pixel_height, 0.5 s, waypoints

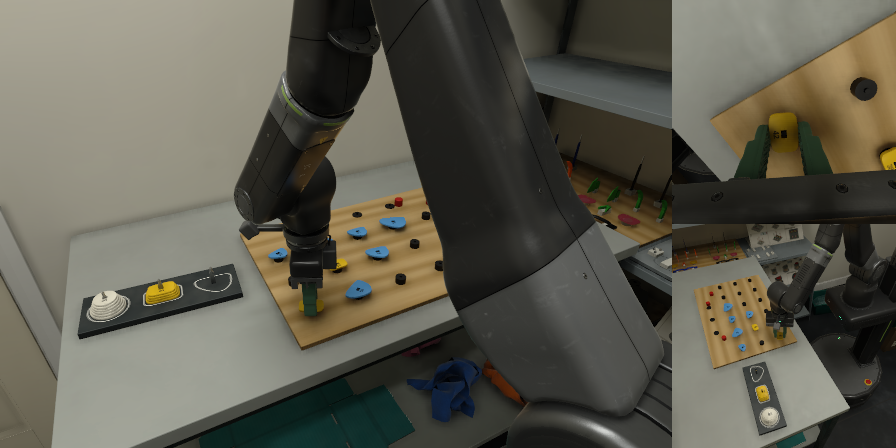R -51 485 548, 0 100 0, -2 0 100, 27. Base. Camera 519, -1 52 85, 100 2 0

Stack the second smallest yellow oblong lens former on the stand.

R308290056500500500496 B500500500
